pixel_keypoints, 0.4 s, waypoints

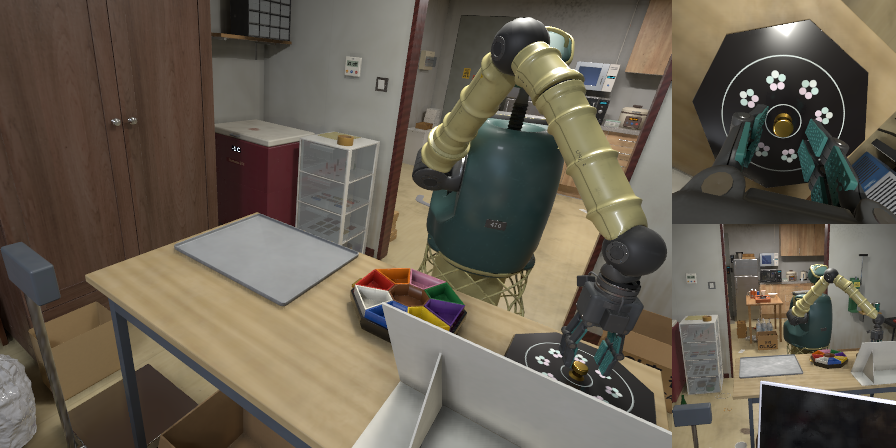R 481 255 745, -9 91 40, 96 19 -22, 52. Camera 565, 9 -91 -40

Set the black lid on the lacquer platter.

R764634513
